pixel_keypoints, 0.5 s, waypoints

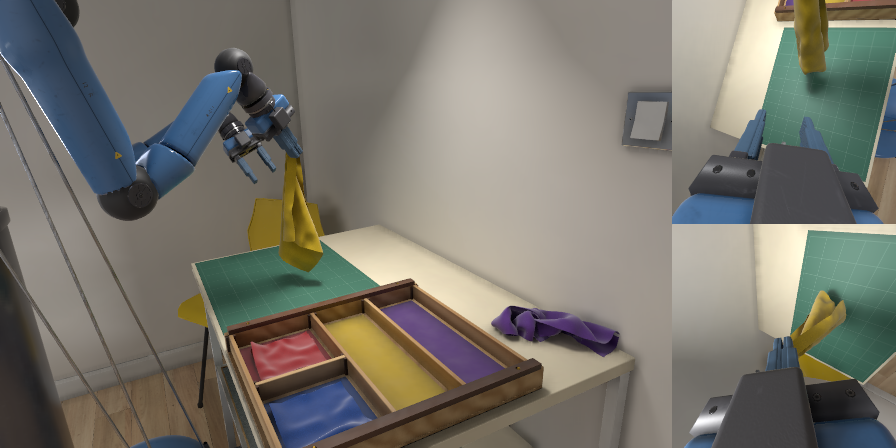R -96 -166 1035, 47 63 61, -55 75 -35, 2. L -200 -140 1242, 59 80 -5, -78 55 -31, 50. Base. Camera 1286, -7 -95 -31

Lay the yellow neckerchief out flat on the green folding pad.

R427326500459384499457391499 L404391512415449491437434494 B500500500
